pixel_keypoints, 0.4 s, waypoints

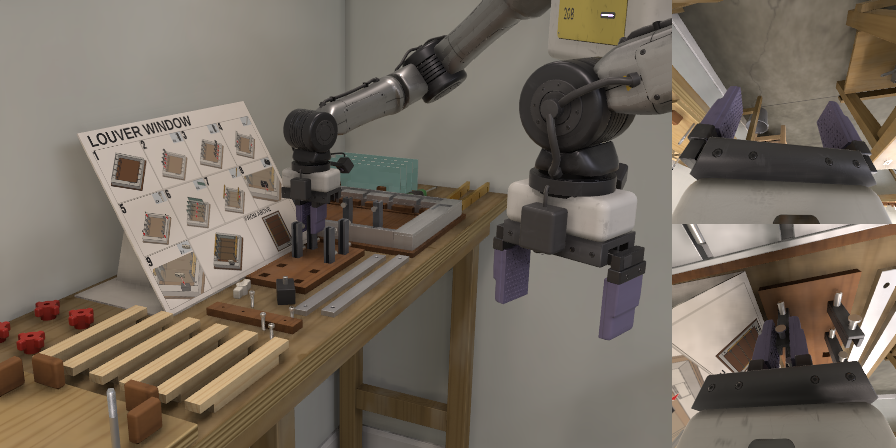R -45 1 1403, 0 96 28, 89 13 -45, 16. L 197 68 670, 0 96 28, 66 21 -72, 94. Base. Camera 453, 0 -96 -28

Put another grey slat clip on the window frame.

R474400499468495498481498500 B500500500
